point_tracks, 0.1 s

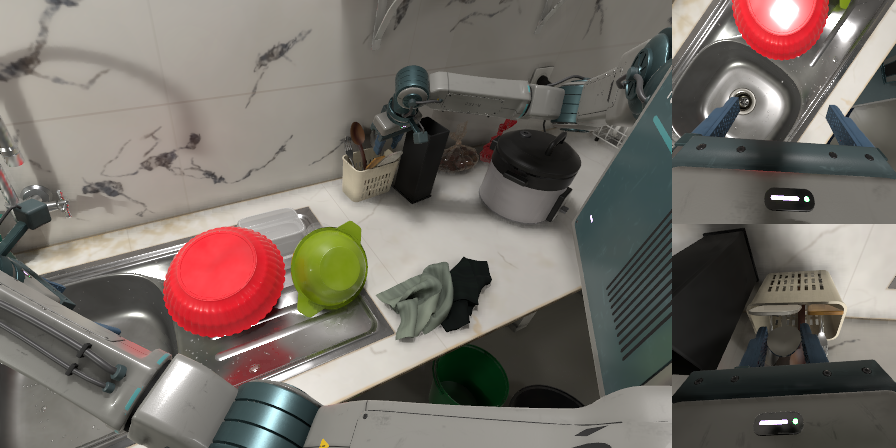R 128 -200 1063, -16 43 89, -86 38 -34, 39. L -345 118 556, 17 40 90, 84 42 -35, 110. Camera 1523, 9 -74 -67
0: (398.6, 114.2, 0.957)
1: (394.0, 141.5, 1.074)
2: (375.1, 148.9, 1.053)
10: (-2.1, 288.0, 0.448)
11: (110.3, 335.7, 0.534)
12: (50.1, 287.9, 0.579)

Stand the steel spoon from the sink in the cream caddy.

0: (397.7, 116.0, 0.964)
1: (392.5, 143.6, 1.079)
2: (375.1, 150.3, 1.060)
10: (-2.2, 288.1, 0.448)
11: (110.2, 335.8, 0.534)
12: (50.1, 287.9, 0.579)
